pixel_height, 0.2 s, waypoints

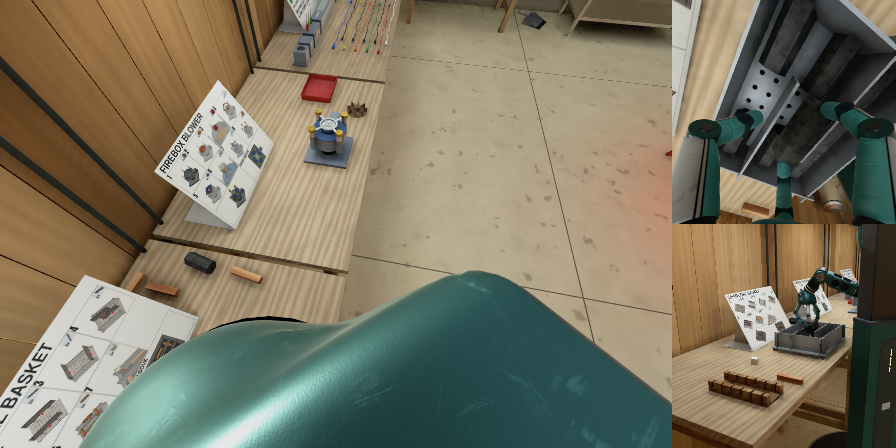R -254 735 -43, 0 100 -1, 98 0 -19, 83, tips 0 -37 152, 49 28 153, -49 28 153. Base. Camera 853, 0 86 52, 100 0 0

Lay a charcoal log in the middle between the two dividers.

R217419108499500500485t500500500i486492499m514492499 B500500500
